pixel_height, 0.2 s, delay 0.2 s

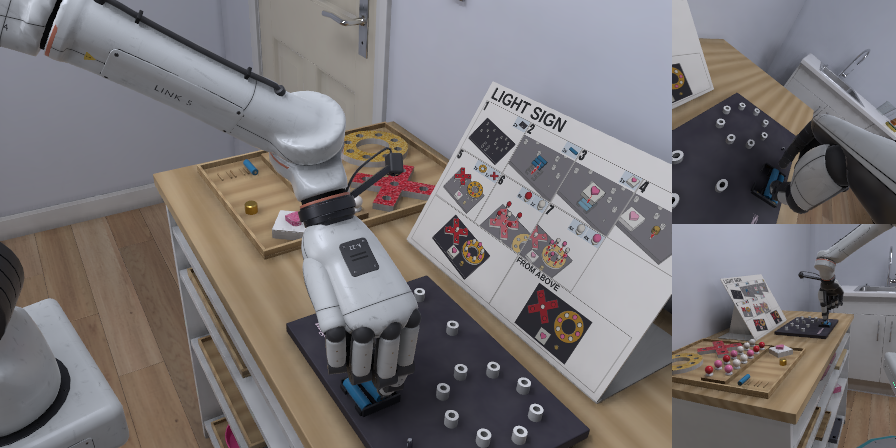R 48 571 556, 0 100 0, 47 0 -88, 11, tips 21 44 177, 22 91 178, 9 62 105, -14 57 94, -31 56 85. Base. Camera 639, 0 54 84, 100 0 0

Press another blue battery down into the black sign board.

R374369068500500500489t500508500i501490500m500500500r500500500l500500500 B500500500
